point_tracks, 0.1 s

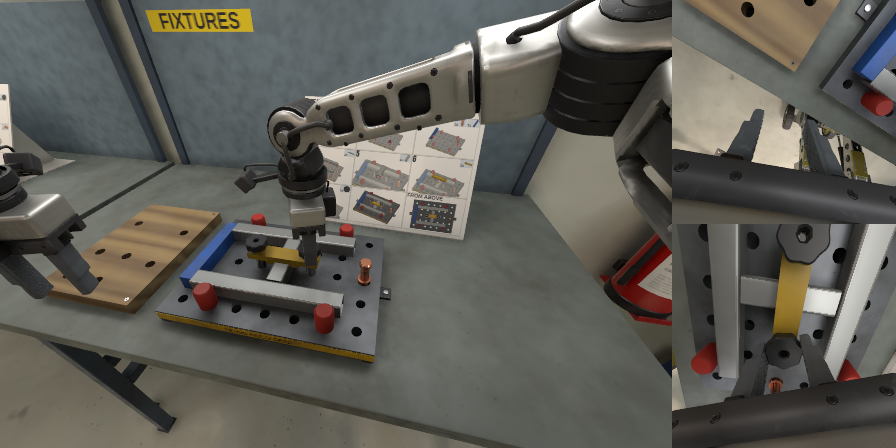R -47 45 446, 0 80 60, -17 -59 79, 36. L -354 79 329, 0 80 60, 99 -7 10, 46. Base. Head -6 37. Camera 394, 0 -80 -60
0: (303.3, 188.7, 0.373)
1: (310.0, 260.2, 0.424)
2: (307.2, 238.5, 0.468)
10: (-15.4, 206.6, 0.257)
11: (89.1, 281.7, 0.332)
12: (33.5, 286.5, 0.326)
base: (0.000, 0.000, 0.000)
head: (-0.100, 0.650)

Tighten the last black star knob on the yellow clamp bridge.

0: (303.2, 188.4, 0.374)
1: (307.1, 257.3, 0.429)
2: (309.7, 240.1, 0.464)
10: (-14.9, 206.4, 0.257)
11: (89.5, 281.4, 0.333)
12: (33.8, 286.3, 0.326)
